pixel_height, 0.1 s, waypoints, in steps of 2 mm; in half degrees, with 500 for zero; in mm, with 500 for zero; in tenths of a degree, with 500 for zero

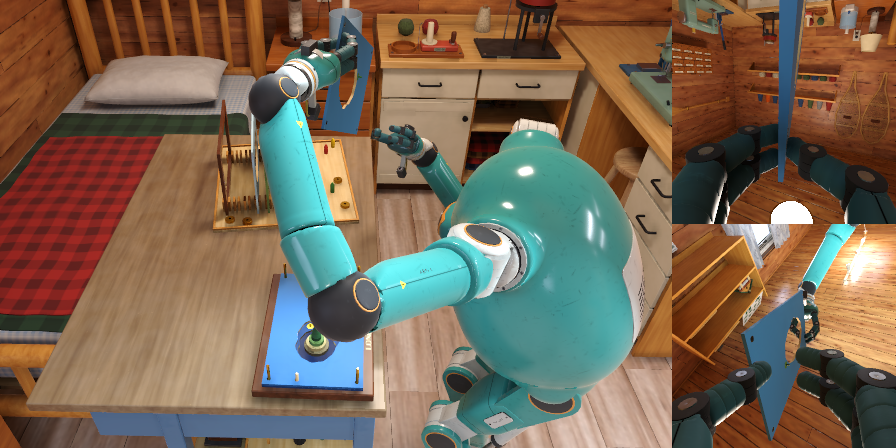R 116 639 1137, -51 -60 -62, 84 -18 -51, 20, tips 0 -19 145, 12 18 146, -12 18 147. L 6 357 939, 39 1 92, -92 0 39, 0, tips 0 8 144, 12 -7 145, -12 -8 146. Base. Camera 1765, 0 62 78, 100 0 0

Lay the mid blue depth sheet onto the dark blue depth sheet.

R371119578500500498499t500500500i500500500m500500499 L337043704501499500500t500479489i500516492m500520489 B500499500
